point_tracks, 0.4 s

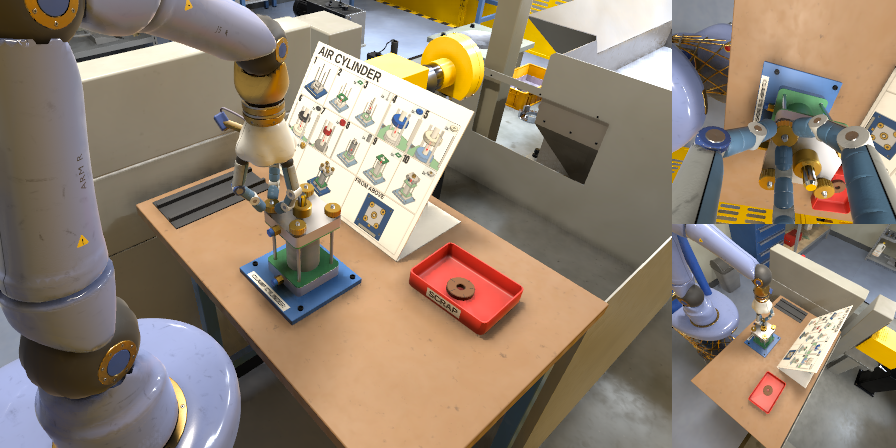R -105 -36 798, -2 77 63, 90 -25 34, 19, tips 0 -17 145, 16 9 145, -16 9 145. Base. Camera 646, 3 -77 -64
0: (264.9, 134.4, 0.722)
1: (258.1, 203.4, 0.791)
2: (281.4, 197.6, 0.805)
3: (0.000, -0.017, 0.145)
4: (0.016, 0.009, 0.145)
5: (-0.016, 0.009, 0.145)
base: (0.000, 0.000, 0.000)

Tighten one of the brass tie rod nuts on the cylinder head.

0: (265.5, 133.9, 0.722)
1: (262.9, 201.1, 0.795)
2: (277.9, 199.0, 0.800)
3: (0.000, 0.005, 0.133)
4: (-0.010, -0.006, 0.126)
5: (0.011, -0.007, 0.126)
